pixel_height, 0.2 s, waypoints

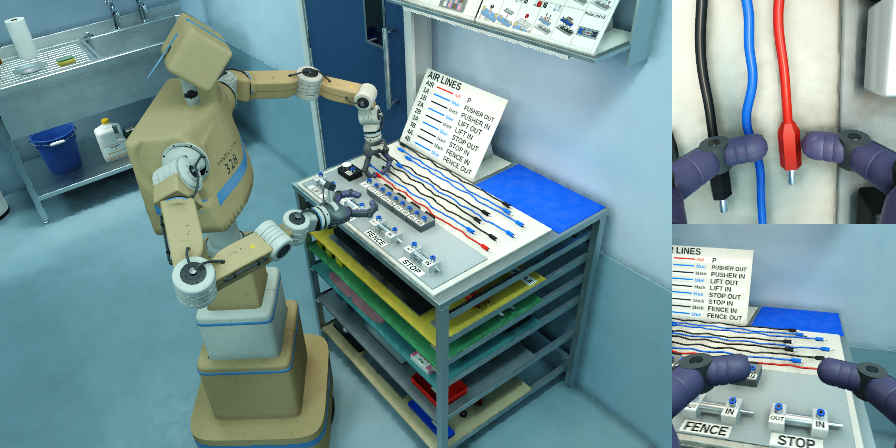R -7 856 1301, 76 14 63, 64 0 -77, 40, tips 0 -28 130, 0 28 131. L 39 1142 1875, 8 99 -12, -85 0 -53, 20, tips 0 19 130, 0 -18 130. Base. Camera 1157, -6 58 81, 99 10 0

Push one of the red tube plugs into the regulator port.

R367197301500500500501t500499500i500500500 L378177009500500500501t500500500i500500500 B500501500
